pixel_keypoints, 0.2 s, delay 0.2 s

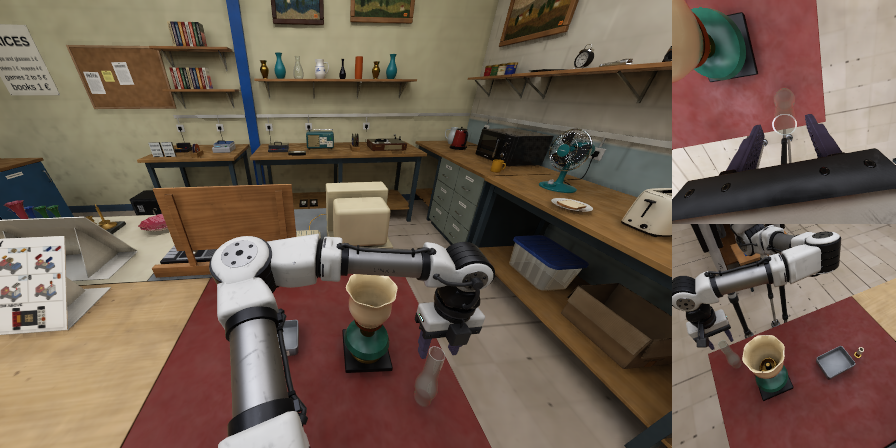R 217 266 511, 0 87 49, 99 -5 10, 58. Base. Camera 1496, 0 -87 -49

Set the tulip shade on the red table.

R617611472585676475621670475
